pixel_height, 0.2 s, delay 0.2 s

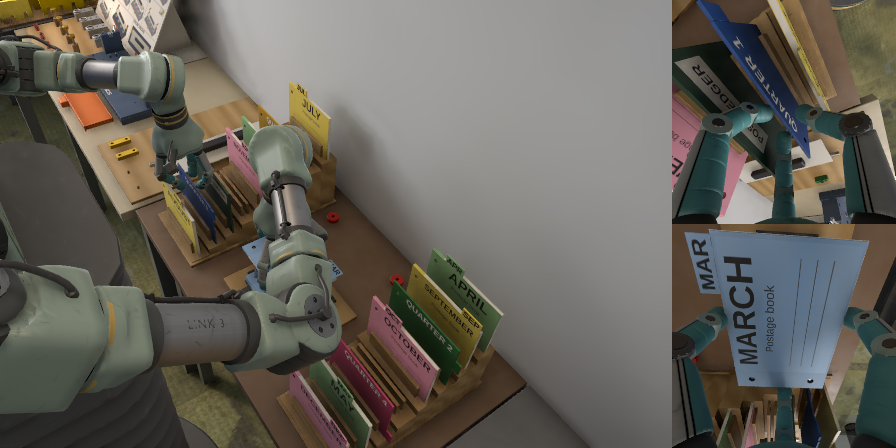R -53 766 635, 0 100 -1, -99 0 -13, 116, tips 0 -66 147, 58 35 147, -56 33 145. L -246 752 812, 8 100 5, -82 9 -56, 27, tips 0 22 146, 19 -11 147, -19 -11 147. Base. Camera 870, 4 73 68, 100 -5 0

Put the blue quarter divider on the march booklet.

R282256103500500500485t500508500i493493501m504497500 L190178118500500500499t500498500i498501500m502501500 B500500500
